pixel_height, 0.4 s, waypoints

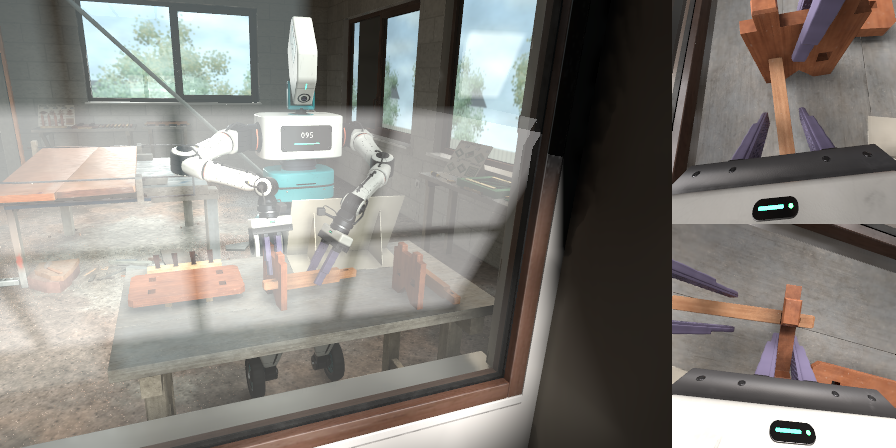R -177 568 1301, 11 97 -23, -89 -1 -46, 20. L -56 595 1317, -45 86 -23, -46 -1 89, 56. Base. Camera 668, 1 30 95, 100 -2 0

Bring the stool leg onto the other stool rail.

R274269101500500499480 L330254140508481497500 B500500500
